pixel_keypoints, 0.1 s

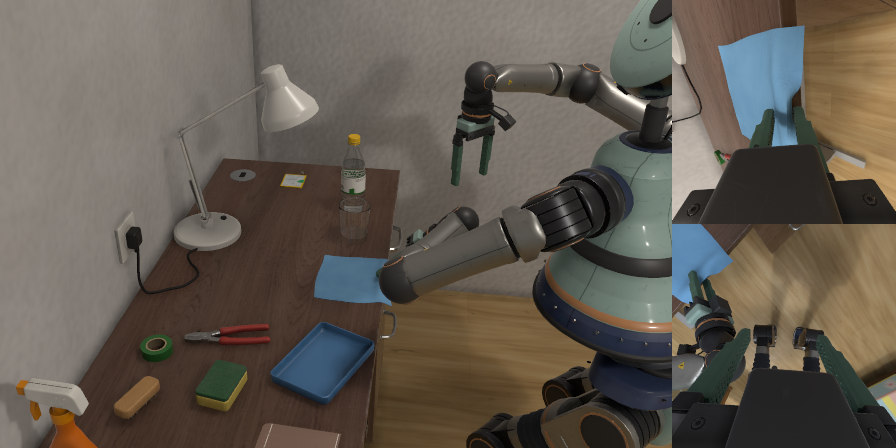R 303 -112 1617, -1 86 51, 80 -30 52, 80. L 116 122 1643, -70 55 45, 70 67 27, 23. Camera 950, 1 -86 -51

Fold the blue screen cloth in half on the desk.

R637352500 L590535499553580497547572501
